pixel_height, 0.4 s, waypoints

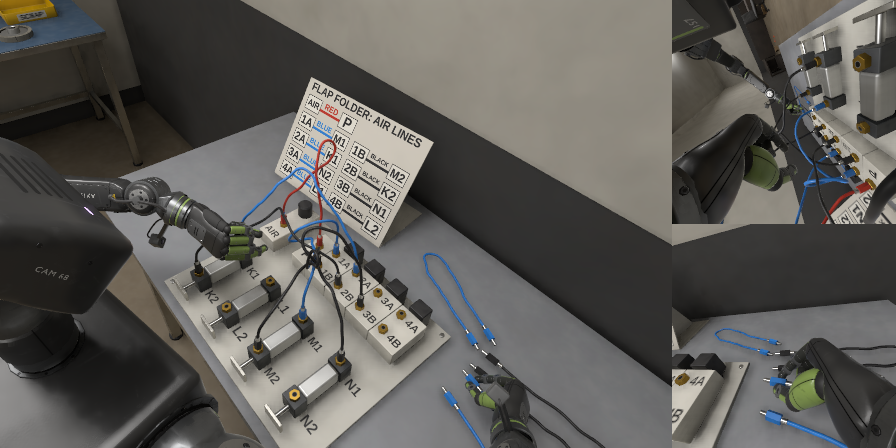R 312 782 357, -36 70 62, 87 0 50, 1, tips 15 35 124, 16 57 125, 7 45 63, -10 42 56, -22 42 51. L -119 637 572, 87 34 35, -37 -1 93, 11, tips 15 -28 124, 15 -66 125, 6 -43 74, -10 -40 66, -21 -39 60. Base. Camera 826, 4 71 70, 100 -6 0

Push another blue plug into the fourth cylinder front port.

R476383047497494496499t504529486i506471485m500500500r500500500l500500500 L258240189500499500501t500500500i500500500m500500500r500500500l500500500 B500500500
